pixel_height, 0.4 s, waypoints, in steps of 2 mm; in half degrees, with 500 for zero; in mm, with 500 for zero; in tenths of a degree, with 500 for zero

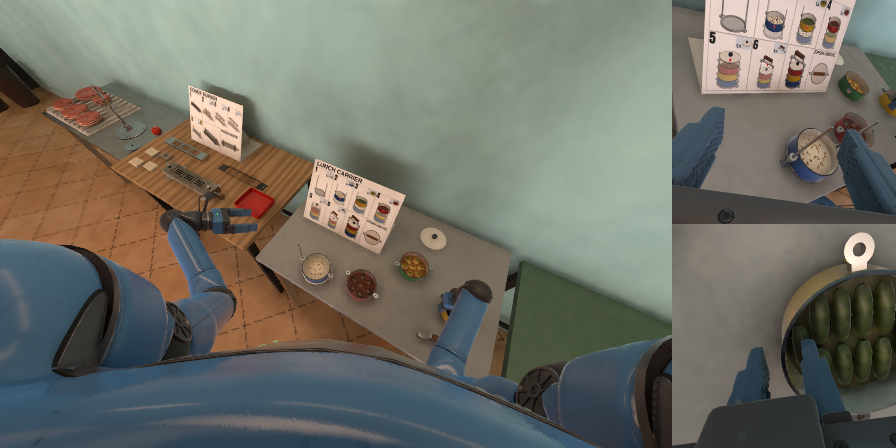R 419 892 193, 0 100 0, 98 0 -19, 30. L -309 671 455, 84 43 33, 48 -31 -82, 94. Base. Camera 1758, 0 84 55, 100 0 0

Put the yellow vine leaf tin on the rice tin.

R445308433500500500470 L250219543 B500500500
